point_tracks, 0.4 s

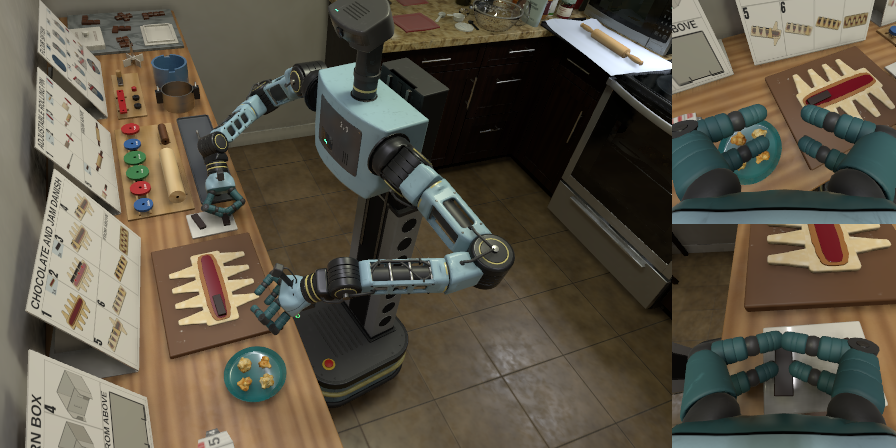R -316 -14 1499, 19 98 -8, -95 16 -28, 0, tips 19 -7 105, 19 4 103, -19 13 108, -19 -13 107. L -174 179 1125, -86 32 39, 7 -68 73, 28, tips 19 22 109, 19 -23 109, -19 -23 109, -19 23 109. Base. Camera 1076, 8 -72 -69
0: (218.0, 177.6, 1.509)
1: (228.6, 217.6, 1.502)
2: (221.6, 218.7, 1.497)
3: (0.019, -0.007, 0.105)
4: (0.019, 0.004, 0.103)
5: (-0.019, 0.013, 0.108)
6: (-0.019, -0.013, 0.107)
10: (301.1, 291.0, 1.078)
11: (256.6, 297.2, 1.143)
12: (252.5, 315.1, 1.107)
13: (0.019, 0.022, 0.109)
14: (0.019, -0.023, 0.109)
15: (-0.019, -0.023, 0.109)
16: (-0.019, 0.023, 0.109)
base: (0.000, 0.000, 0.000)

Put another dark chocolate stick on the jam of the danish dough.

0: (217.0, 168.8, 1.488)
1: (227.8, 209.2, 1.481)
2: (220.7, 210.3, 1.475)
3: (0.019, -0.006, 0.103)
4: (0.019, 0.002, 0.102)
5: (-0.019, 0.001, 0.099)
6: (-0.019, -0.002, 0.099)
10: (301.2, 290.6, 1.078)
11: (256.6, 296.8, 1.143)
12: (252.5, 314.8, 1.107)
14: (0.019, -0.023, 0.110)
15: (-0.019, -0.023, 0.110)
16: (-0.019, 0.023, 0.110)
